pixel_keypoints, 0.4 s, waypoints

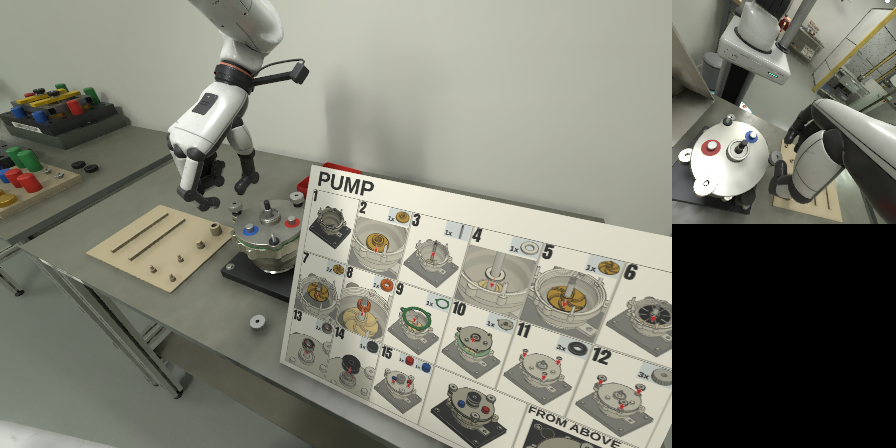R -197 -42 562, 1 80 60, -59 49 -64, 19, tips 24 37 155, 24 95 156, 9 61 105, -14 57 94, -30 55 85. Camera 1321, -5 -77 -63

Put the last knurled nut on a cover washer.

R350370425381462443362481425t500500500i501500500m500500500l500500500
